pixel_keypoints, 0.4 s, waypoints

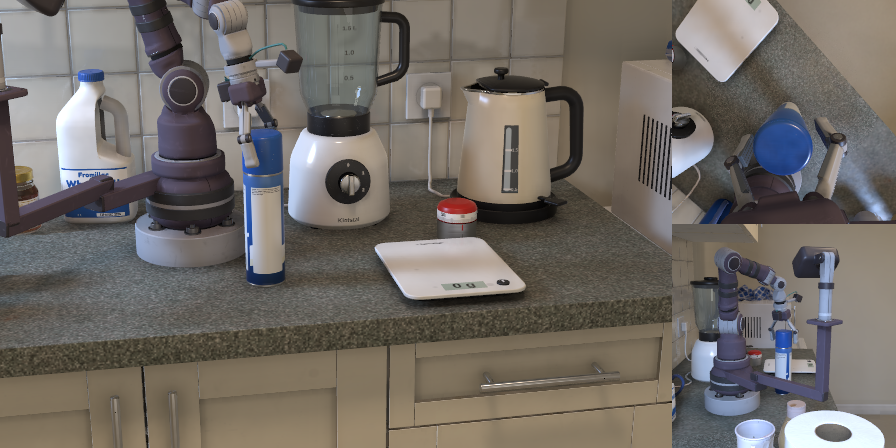R -98 -96 1514, 24 94 23, -32 30 -90, 74. Camera 571, -1 -95 -31

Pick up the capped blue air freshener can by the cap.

R405268500435388489420402512
